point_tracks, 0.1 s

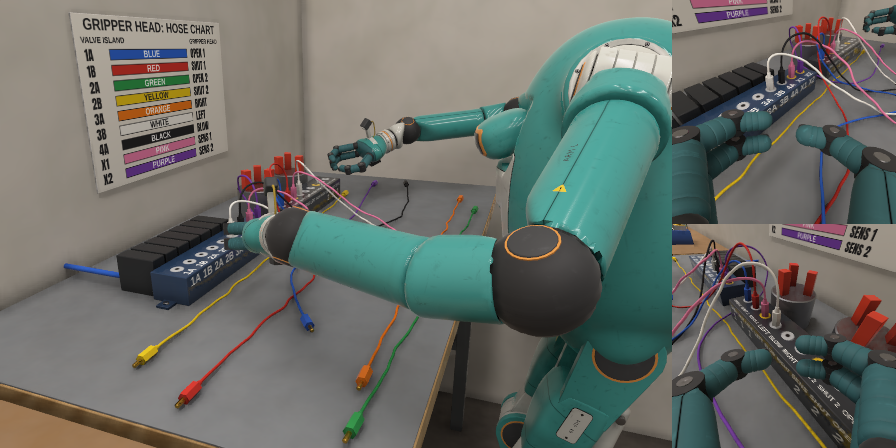R -3 -143 1319, -82 46 -33, -52 -40 75, 20, tips 0 -19 129, 12 18 131, -12 18 130. L -125 17 860, -32 1 95, 95 -4 32, 20, tips 0 19 130, 12 -18 131, -12 -18 131. Base. Camera 391, -1 -95 -32
0: (372.0, 147.1, 1.359)
1: (338.2, 169.1, 1.304)
2: (329.9, 164.1, 1.334)
3: (0.000, -0.019, 0.129)
4: (0.012, 0.018, 0.131)
5: (-0.012, 0.018, 0.130)
10: (274.7, 234.3, 0.747)
11: (271.4, 232.6, 0.867)
12: (247.5, 233.7, 0.854)
13: (0.000, 0.019, 0.130)
14: (0.012, -0.018, 0.131)
15: (-0.012, -0.018, 0.131)
base: (0.000, 0.000, 0.000)

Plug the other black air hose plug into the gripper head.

0: (374.9, 137.5, 1.396)
1: (350.6, 164.0, 1.331)
2: (339.5, 160.1, 1.357)
3: (0.000, -0.020, 0.129)
4: (0.012, 0.018, 0.130)
5: (-0.012, 0.018, 0.131)
10: (274.9, 229.7, 0.693)
11: (285.9, 239.2, 0.813)
12: (260.1, 239.5, 0.808)
